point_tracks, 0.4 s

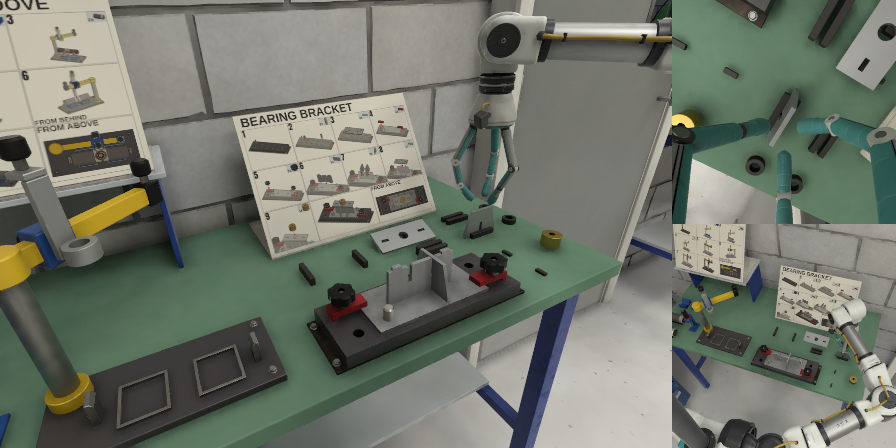R 302 -60 767, 6 89 46, -44 -39 81, 31, tips 0 -23 200, 19 11 199, -19 11 199. Base. Camera 1225, -6 -89 -46
0: (488.7, 136.3, 0.712)
1: (491.0, 198.2, 0.746)
2: (472.2, 190.2, 0.787)
3: (0.000, -0.023, 0.200)
4: (0.019, 0.011, 0.199)
5: (-0.019, 0.011, 0.199)
base: (0.000, 0.000, 0.000)

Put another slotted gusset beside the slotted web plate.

0: (487.6, 146.8, 0.722)
1: (489.7, 207.4, 0.756)
2: (471.1, 198.9, 0.798)
3: (0.000, -0.022, 0.200)
4: (0.018, 0.011, 0.199)
5: (-0.018, 0.011, 0.199)
